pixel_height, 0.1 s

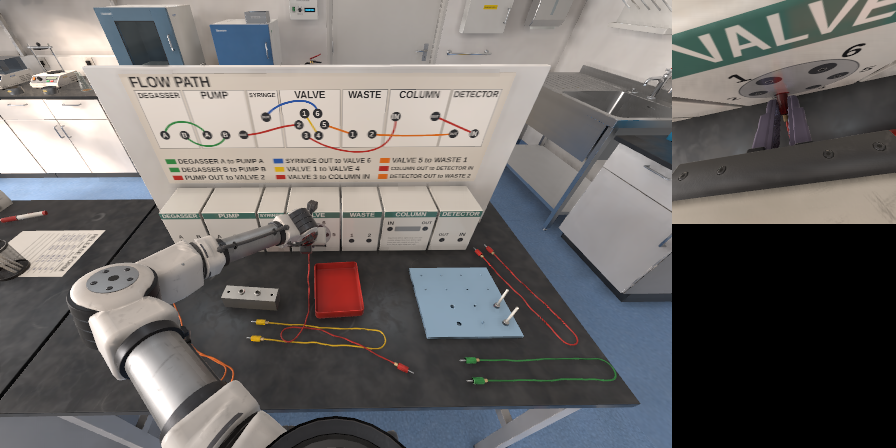R -84 610 604, -1 84 55, 100 0 1, 11. Base. Head 0 41. Camera 666, 0 66 75, 100 0 0

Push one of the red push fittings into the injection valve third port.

R308243057500500500489 B500500500 E501500
